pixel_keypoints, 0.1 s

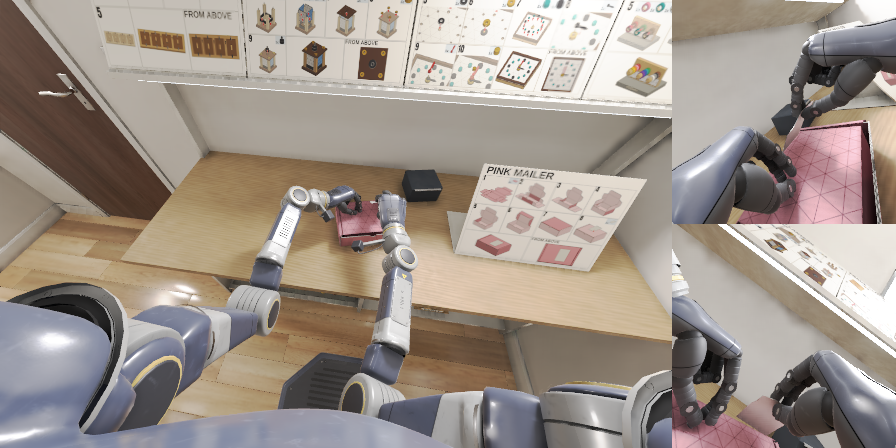R 142 -70 732, 0 -27 96, 0 -96 -27, 0, tips 15 41 124, 24 51 125, 6 51 126, -10 43 56, -22 42 51. L 68 -46 794, 49 47 74, -66 75 -4, 0, tips 16 -41 124, 24 -56 126, 6 -56 125, -10 -40 66, -21 -39 60. Base. Camera 1472, 0 -59 -81

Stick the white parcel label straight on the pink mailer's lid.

R552479496543471496543461495t501516494i498492497m499493496r500500500l500500500 L502452510515488508522475509t492519503i500500500m500500501r500500500l500500500 B500500500
